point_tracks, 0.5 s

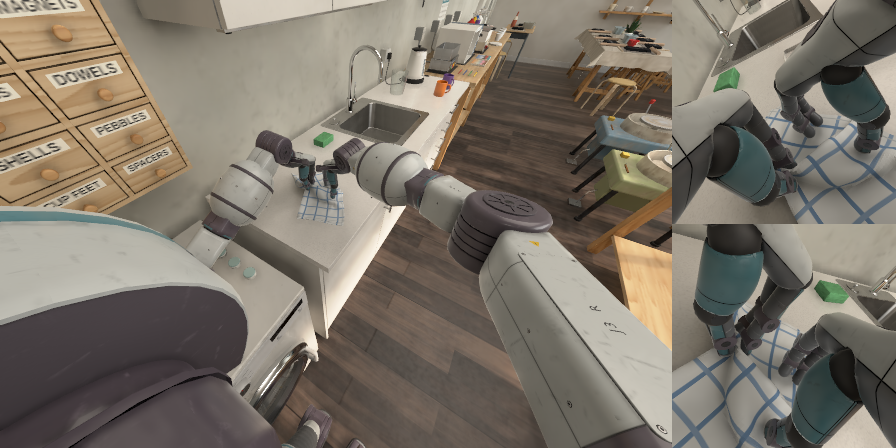R -22 -148 921, -8 65 75, -25 -74 62, 57, tips 21 19 153, 30 96 154, 5 97 155. L -108 -163 906, 8 66 74, -36 71 -60, 0, tips 21 -44 154, 30 -62 155, 6 -62 153. Head 33 49. Camera 1535, 0 -66 -75
0: (331.5, 162.1, 0.831)
1: (331.8, 193.3, 0.897)
2: (327.4, 181.2, 0.945)
3: (0.021, 0.019, 0.153)
4: (0.030, 0.096, 0.154)
5: (0.005, 0.097, 0.155)
10: (302.8, 156.5, 0.816)
11: (307.1, 184.2, 0.900)
12: (309.3, 181.2, 0.912)
13: (0.021, -0.044, 0.154)
14: (0.030, -0.062, 0.155)
15: (0.006, -0.062, 0.153)
head: (0.576, 0.849)

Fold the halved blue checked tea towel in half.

0: (331.3, 164.8, 0.839)
1: (331.6, 195.4, 0.906)
2: (327.4, 183.5, 0.953)
3: (0.021, 0.021, 0.153)
4: (0.030, 0.095, 0.155)
5: (0.005, 0.095, 0.154)
10: (302.8, 156.6, 0.816)
11: (307.2, 184.3, 0.899)
12: (309.3, 181.3, 0.911)
13: (0.025, -0.080, 0.139)
14: (0.028, -0.038, 0.144)
15: (0.007, -0.055, 0.149)
